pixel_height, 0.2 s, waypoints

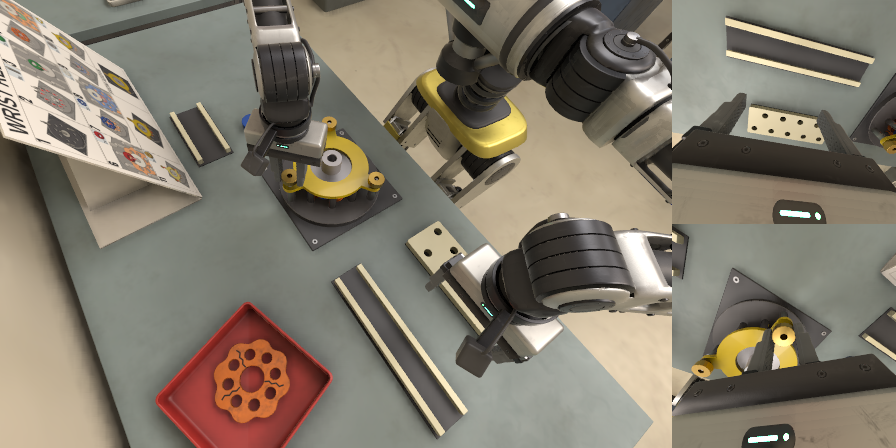R -41 472 331, 0 100 0, -98 0 19, 28. L 206 434 87, 0 100 0, -55 0 83, 99. Base. Camera 566, 7 89 45, 100 -8 0

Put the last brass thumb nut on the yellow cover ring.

R289177086500500500472 L460316132501499500500 B500500500
